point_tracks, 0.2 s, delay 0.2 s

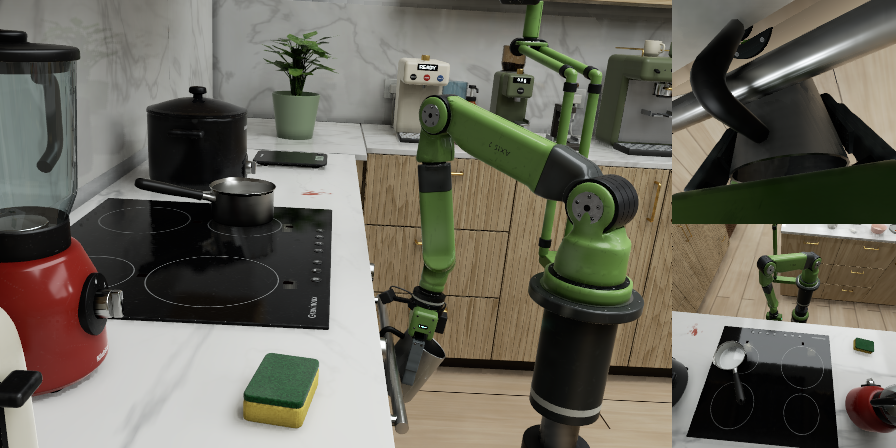R 146 288 1260, -22 95 24, 14 -21 97, 91. Camera 1311, 5 -95 -30
0: (423.1, 312.1, 1.231)
1: (407.2, 379.2, 1.206)
2: (408.6, 355.2, 1.314)

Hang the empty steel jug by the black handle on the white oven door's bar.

0: (421.3, 314.2, 1.233)
1: (406.6, 380.0, 1.214)
2: (407.6, 358.6, 1.309)
